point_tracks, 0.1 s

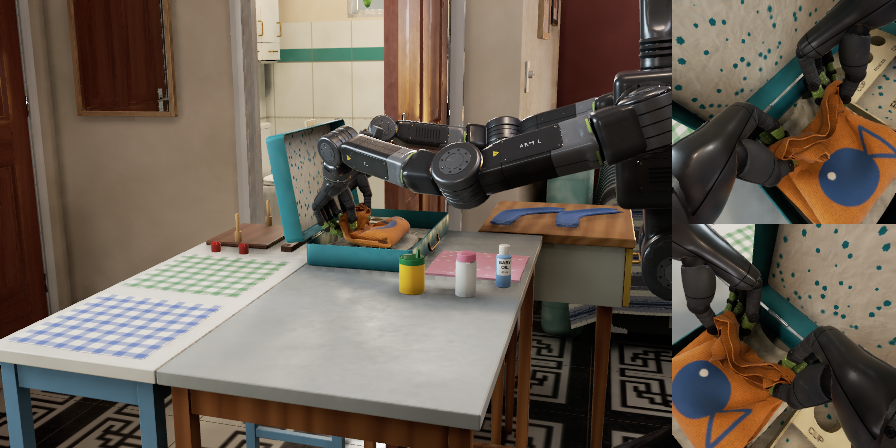R 58 -17 1798, 25 96 -16, -97 25 1, 4, tips 15 32 126, 21 52 126, 4 50 127, -12 48 122, -28 49 110. L 30 4 1706, 44 85 31, 68 -9 -73, 5, tips 16 -37 124, 21 -57 125, 4 -57 125, -13 -52 122, -28 -54 109. Base. Camera 460, -2 -98 -22
0: (346.6, 168.3, 1.817)
1: (364.0, 214.5, 1.798)
2: (354.2, 217.0, 1.798)
3: (0.015, 0.032, 0.126)
4: (0.021, 0.052, 0.126)
5: (0.004, 0.050, 0.127)
6: (-0.012, 0.048, 0.122)
7: (-0.028, 0.049, 0.110)
10: (324.8, 179.0, 1.670)
11: (352.0, 224.3, 1.697)
12: (344.4, 225.2, 1.715)
13: (0.016, -0.037, 0.124)
14: (0.021, -0.057, 0.125)
15: (0.004, -0.057, 0.125)
16: (-0.013, -0.052, 0.122)
17: (-0.028, -0.054, 0.109)
base: (0.000, 0.000, 0.000)

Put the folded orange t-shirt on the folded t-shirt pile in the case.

0: (347.8, 167.7, 1.817)
1: (364.3, 214.1, 1.797)
2: (356.1, 216.2, 1.797)
3: (0.016, 0.049, 0.121)
4: (0.020, 0.043, 0.123)
5: (0.004, 0.043, 0.124)
6: (-0.012, 0.047, 0.122)
10: (326.9, 178.8, 1.668)
11: (353.3, 224.2, 1.697)
12: (347.2, 225.0, 1.712)
13: (0.016, -0.046, 0.120)
14: (0.021, -0.052, 0.123)
15: (0.004, -0.054, 0.124)
16: (-0.013, -0.053, 0.122)
17: (-0.027, -0.055, 0.109)
